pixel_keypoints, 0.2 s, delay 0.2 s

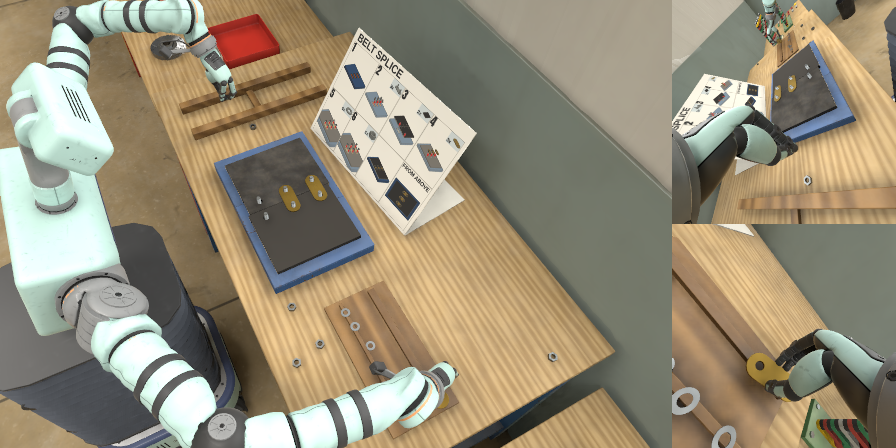R 187 313 989, 0 55 84, 82 -48 31, 23, tips 13 20 104, 18 55 105, 4 57 104. L -278 -314 1269, -2 55 83, -78 -53 33, 0, tips 11 -40 102, 18 -37 104, 3 -41 105. Base. Camera 1887, 0 -55 -83

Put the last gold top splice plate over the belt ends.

R607712506590746508602735502t501511498i499493498m500498499 L379251500385307500391313500t504493497i499504498m501504498 B500500500
